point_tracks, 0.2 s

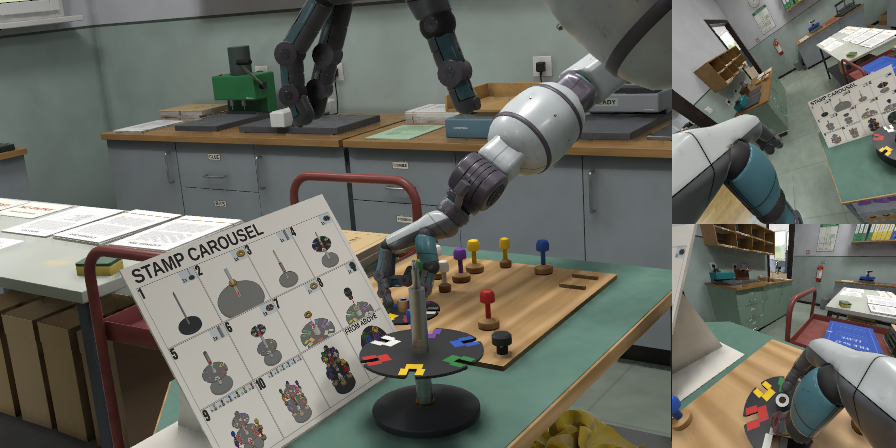R 122 134 1674, -9 97 -20, -92 -1 39, 19, tips 21 31 153, 23 86 154, 8 54 93. L 42 -110 815, 10 96 25, 93 0 -38, 119, tips 21 14 152, 30 -130 154, 6 -130 154. Base. Camera 590, -10 -96 -25
0: (408.4, 232.1, 1.698)
1: (413.5, 297.8, 1.666)
2: (392.9, 296.9, 1.681)
3: (0.021, 0.031, 0.153)
4: (0.023, 0.086, 0.154)
5: (0.008, 0.054, 0.093)
10: (371.2, -44.6, 0.785)
11: (460.9, 93.5, 0.789)
12: (310.6, 101.1, 0.841)
13: (0.021, 0.014, 0.152)
14: (0.030, -0.130, 0.154)
15: (0.006, -0.130, 0.154)
base: (0.000, 0.000, 0.000)

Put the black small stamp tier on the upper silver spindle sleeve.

0: (408.6, 233.2, 1.698)
1: (413.2, 298.8, 1.667)
2: (393.6, 298.0, 1.681)
3: (0.022, 0.034, 0.153)
4: (0.023, 0.084, 0.154)
10: (370.3, -43.9, 0.785)
11: (460.1, 94.0, 0.789)
12: (309.9, 101.7, 0.841)
